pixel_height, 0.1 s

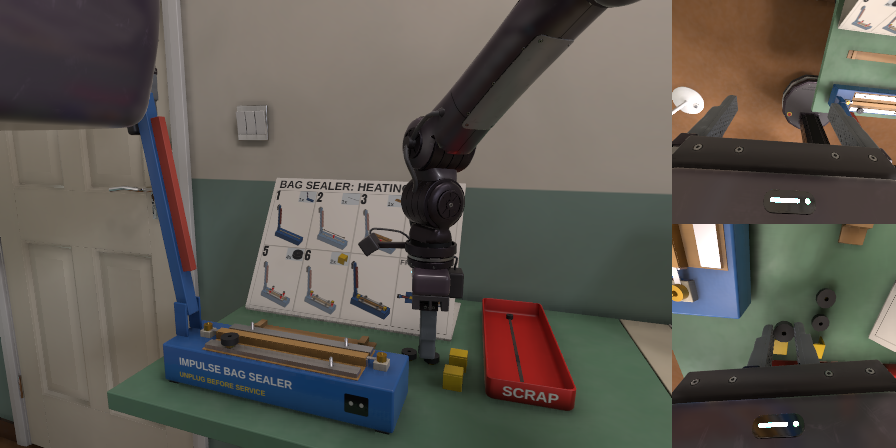R 131 285 572, 0 100 0, 18 0 98, 24. L -387 -60 804, 0 100 0, 94 0 -34, 110. Base. Camera 341, 0 18 98, 100 0 0

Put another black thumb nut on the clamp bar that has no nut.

R425336068500482500495 L124110402 B500500500
